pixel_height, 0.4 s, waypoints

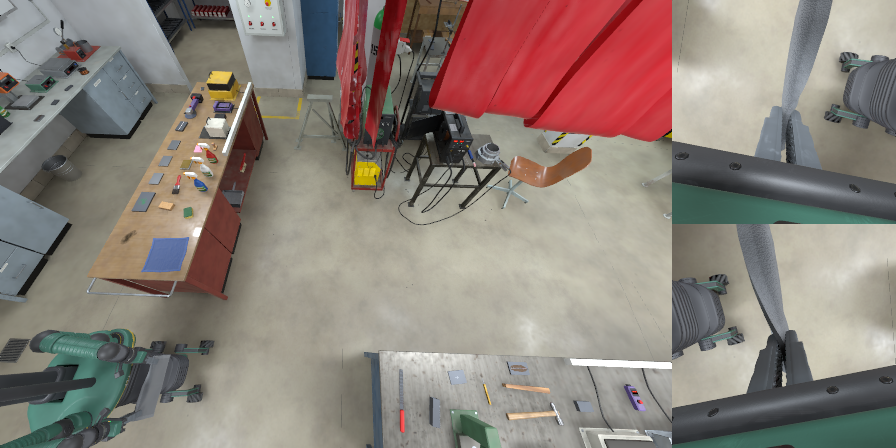R -954 1444 -283, 18 96 20, 98 -19 1, 7. L -955 1444 -65, 19 96 -20, -98 19 0, 8. Base. Camera 1745, 2 88 48, 100 -2 0

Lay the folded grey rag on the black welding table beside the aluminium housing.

R136413300500500500498 L153361301500500500497 B631498506
